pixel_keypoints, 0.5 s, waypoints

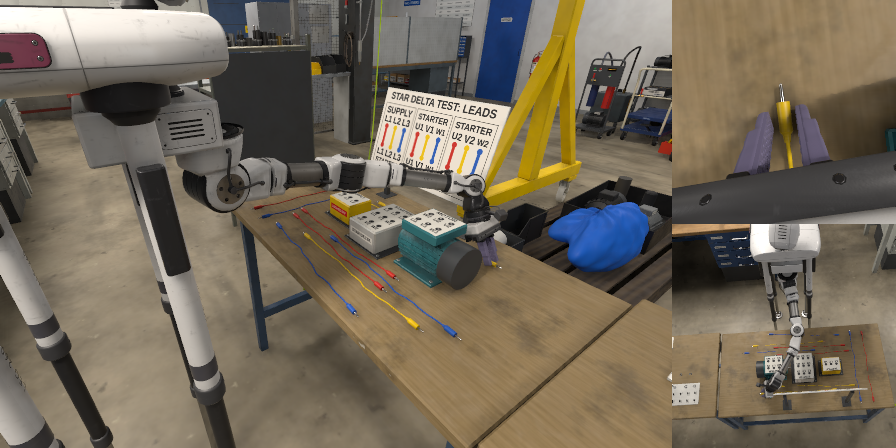R 452 103 1057, 30 95 9, -78 30 -54, 24. Base. Camera 610, -1 -88 -47

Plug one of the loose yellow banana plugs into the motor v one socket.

R642493500655549494650553506 B500500500
